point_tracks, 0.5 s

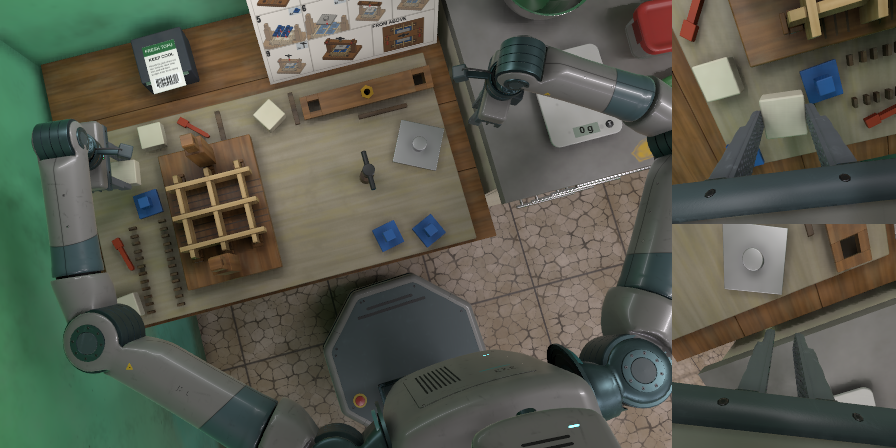R 303 -238 1087, 0 10 100, 26 -96 9, 24. L -471 -115 1118, -1 9 100, 14 99 -9, 55. Base. Camera 1199, 0 -10 -100
0: (493.3, 92.2, 0.967)
1: (473.8, 121.7, 1.085)
2: (478.6, 102.3, 1.089)
10: (97.0, 159.1, 0.998)
11: (123.4, 187.6, 1.114)
12: (120.0, 154.6, 1.121)
base: (0.000, 0.000, 0.000)

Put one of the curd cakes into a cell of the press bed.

0: (493.6, 92.1, 0.967)
1: (474.0, 121.7, 1.084)
2: (478.8, 102.3, 1.089)
10: (143.6, 173.7, 0.945)
11: (167.8, 201.0, 1.062)
12: (161.6, 168.4, 1.068)
